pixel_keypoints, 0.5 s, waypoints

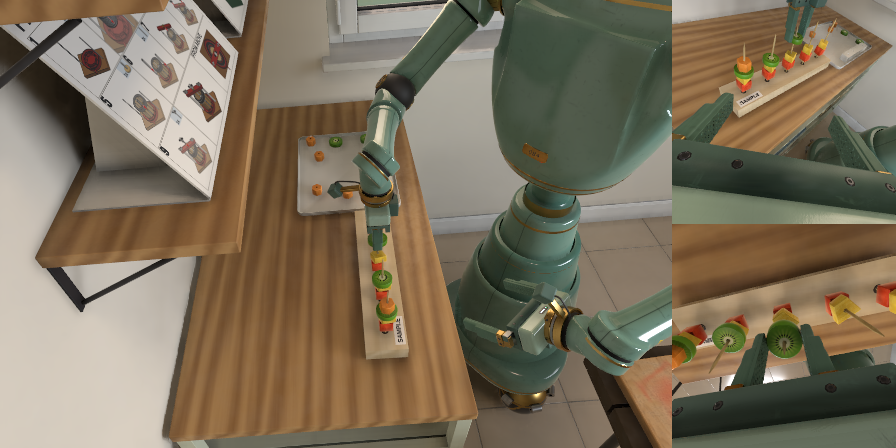R 90 30 1079, 7 69 72, -4 -72 69, 38. L 279 144 874, -58 -13 81, 73 -52 44, 110. Camera 1719, -6 -69 -72

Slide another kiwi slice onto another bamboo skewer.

R540467509540537510539512506 L715648500
